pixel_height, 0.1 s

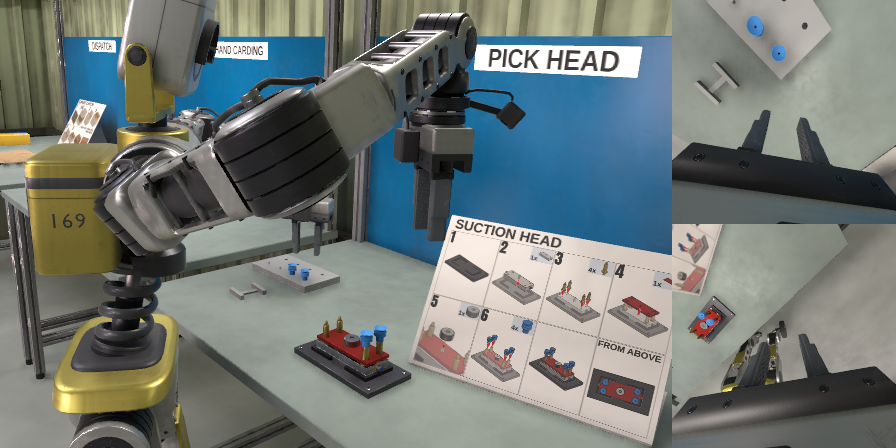R 117 190 686, 0 100 0, 20 0 -98, 40. L -53 435 1323, 0 100 0, 97 0 -24, 38. Base. Camera 563, 1 27 96, 100 -3 0

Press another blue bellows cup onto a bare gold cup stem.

R428223372 L299241128500499500500 B500500500
